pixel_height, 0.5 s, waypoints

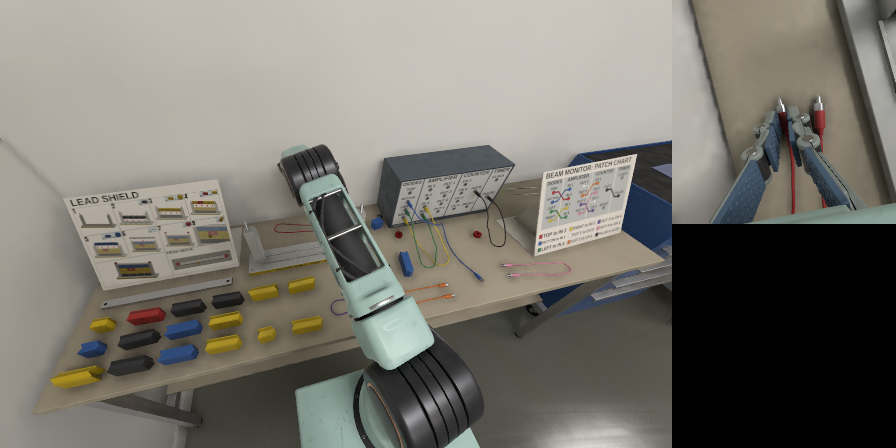R -43 684 684, 36 93 8, 21 0 -98, 10. Base. Head -14 46. Camera 707, 0 72 70, 100 0 0

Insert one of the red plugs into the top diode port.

R324186195504477493490 B500500500 E500500
